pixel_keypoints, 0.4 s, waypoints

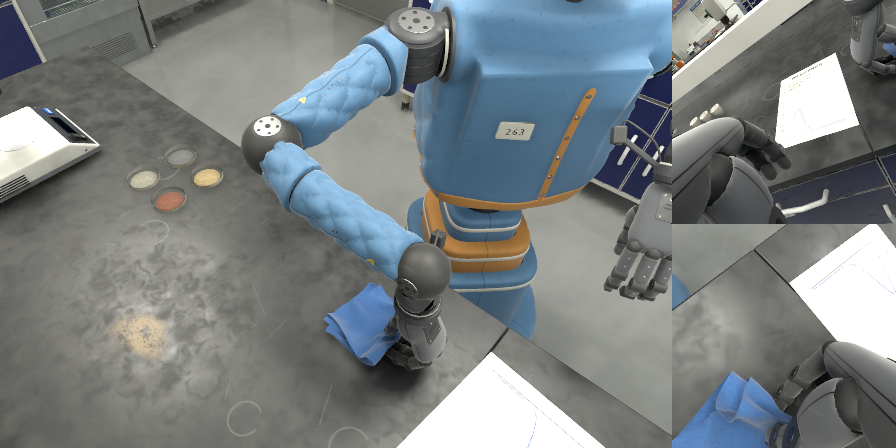R 101 183 786, -45 29 85, 66 75 10, 9, tips 17 34 124, 25 59 125, 6 59 125, -13 55 121. L 428 63 716, 1 66 75, 41 -69 60, 60, tips 17 -9 124, 27 -85 125, 6 -85 124, -16 -85 121. Camera 738, -1 -66 -75

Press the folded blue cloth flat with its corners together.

R603647498548644498566673500t500493500i501509500m500508500r498512500 L821481500783534498780590502t500499500i500500500m500500500r500500500
